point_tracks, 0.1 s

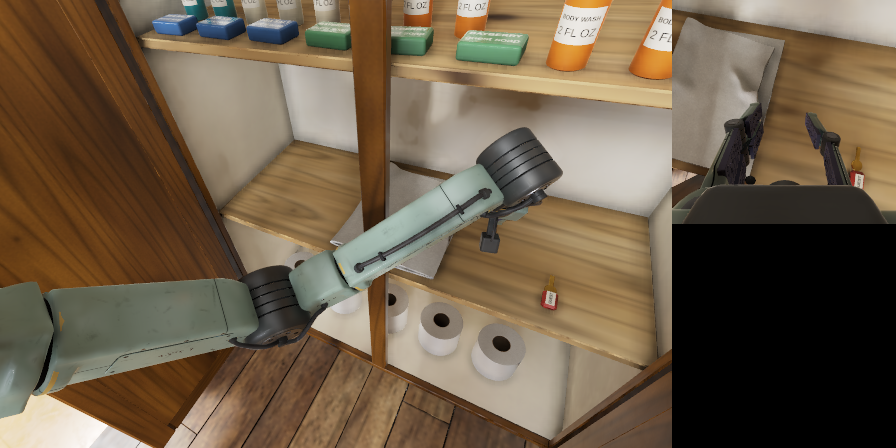R 265 -16 636, 22 20 95, 96 15 -25, 56. Camera 563, -10 -70 -71
0: (493.2, 196.3, 0.521)
1: (457.7, 211.1, 0.646)
2: (501.4, 217.0, 0.626)

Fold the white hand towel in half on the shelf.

0: (490.0, 196.5, 0.542)
1: (456.1, 207.7, 0.666)
2: (494.7, 211.8, 0.651)
